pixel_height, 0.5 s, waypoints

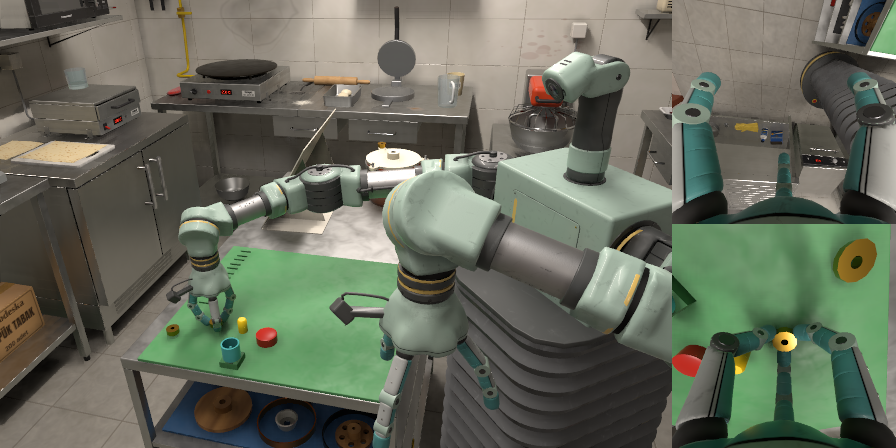R -294 753 989, 1 100 0, -32 0 95, 23, tips 0 -19 146, 18 10 146, -17 10 146. L 84 477 477, 0 100 0, -39 0 92, 142, tips 0 82 147, 71 -41 147, -71 -41 147. Base. Camera 779, -1 46 89, 100 3 0

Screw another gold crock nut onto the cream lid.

R232274116500509501485t500510495i488492494m513493493 L419392303 B500500500
